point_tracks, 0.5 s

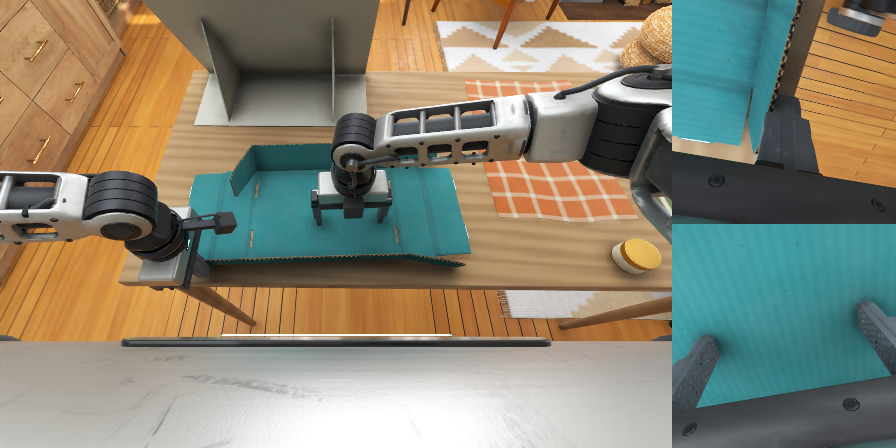R 27 -13 578, 0 46 89, 100 -4 2, 110. L -230 80 502, 0 47 88, 3 88 -47, 0. Base. Head 0 63. Camera 523, 0 -46 -89
0: (351.7, 181.0, 0.471)
1: (315.8, 217.9, 0.577)
2: (381.4, 215.4, 0.579)
10: (164.5, 239.7, 0.396)
11: (199.5, 275.0, 0.497)
12: (201.7, 263.9, 0.507)
base: (0.000, 0.000, 0.000)
head: (0.000, 1.100)

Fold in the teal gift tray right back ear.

0: (351.6, 188.0, 0.489)
1: (316.8, 222.9, 0.594)
2: (380.6, 220.6, 0.596)
10: (192.7, 201.7, 0.424)
11: (220.4, 242.6, 0.525)
12: (222.1, 232.6, 0.534)
head: (0.002, 1.099)
